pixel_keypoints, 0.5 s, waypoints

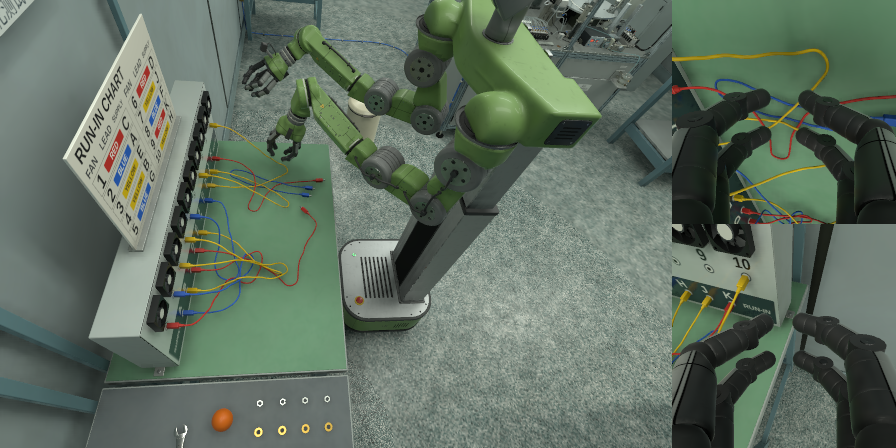R -298 -475 1160, -82 54 20, -40 -78 48, 15, tips 18 -16 147, 18 15 147, -18 16 146, -18 -16 147. L -193 -247 1149, -45 53 72, 88 40 26, 22, tips 18 19 146, 18 -19 147, -18 -19 147, -18 19 147. Base. Camera 941, 11 -56 -82

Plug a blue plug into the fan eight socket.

R441262499415300498413290502t500500500i500500500m500500500r500500500 L466376512466422508460409531m500500500r500500500 B500500500
